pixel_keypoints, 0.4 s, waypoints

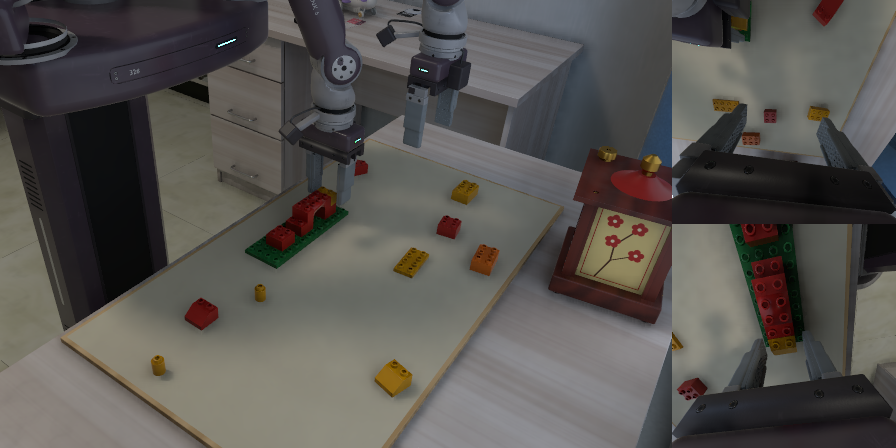R -12 -58 1016, -5 82 57, -82 -36 45, 49. L 149 -155 968, -5 82 57, 58 -44 69, 94. Base. Camera 583, 5 -82 -57

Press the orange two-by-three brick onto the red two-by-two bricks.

R497326483 L602245500 B500500500
